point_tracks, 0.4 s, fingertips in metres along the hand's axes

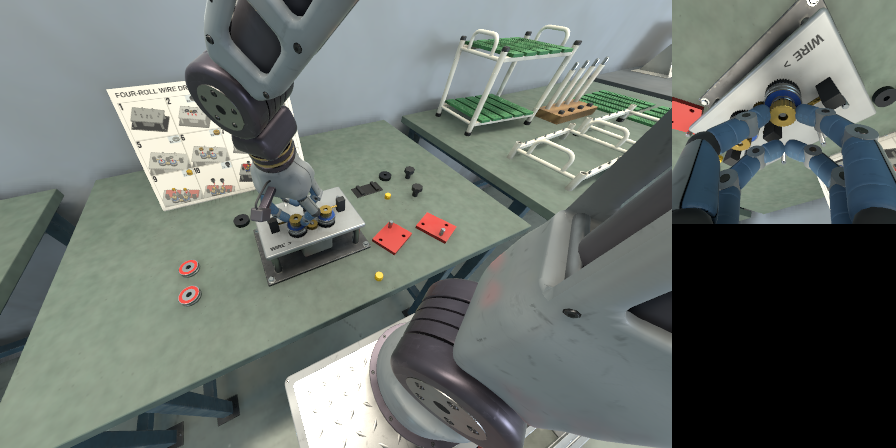R -77 -28 448, 6 44 90, -97 -17 15, 21, tips 19 -19 146, 18 18 146, -18 7 143, -18 -7 143. Base. Head -24 48. Camera 443, 0 -67 -74
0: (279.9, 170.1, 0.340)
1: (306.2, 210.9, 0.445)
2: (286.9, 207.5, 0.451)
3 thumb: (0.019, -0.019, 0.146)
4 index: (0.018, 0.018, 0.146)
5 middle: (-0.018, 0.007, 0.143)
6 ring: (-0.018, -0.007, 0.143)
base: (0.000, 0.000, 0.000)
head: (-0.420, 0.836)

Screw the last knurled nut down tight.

0: (273.1, 166.7, 0.348)
1: (303.6, 216.8, 0.435)
2: (299.9, 208.4, 0.451)
3 thumb: (0.019, -0.009, 0.143)
4 index: (0.018, 0.003, 0.141)
5 middle: (-0.018, 0.004, 0.141)
6 ring: (-0.018, -0.004, 0.142)
head: (-0.423, 0.836)
